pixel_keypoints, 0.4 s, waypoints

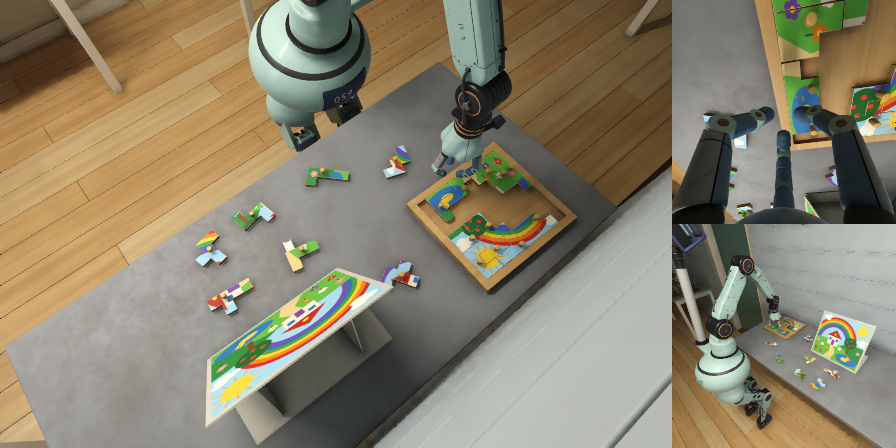R 269 -130 995, 2 42 91, -3 91 -42, 26, tips 0 -21 146, 18 11 147, -18 10 147. Base. Camera 932, -2 -42 -91

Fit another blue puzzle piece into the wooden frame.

R582341525578378521570400524t500499500i501500500m499500500 B500500500
